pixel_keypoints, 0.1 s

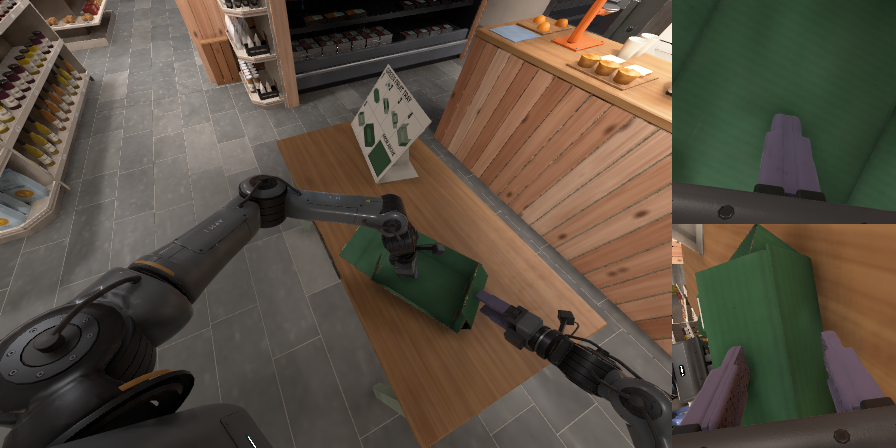R 407 216 615, -41 -32 86, 49 72 50, 60. L 242 157 715, 41 59 70, -28 81 -52, 0. Base. Camera 706, 0 -54 -84

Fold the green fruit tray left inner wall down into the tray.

R689655497637595500643622502 L566547511572580507574568514 B500500500
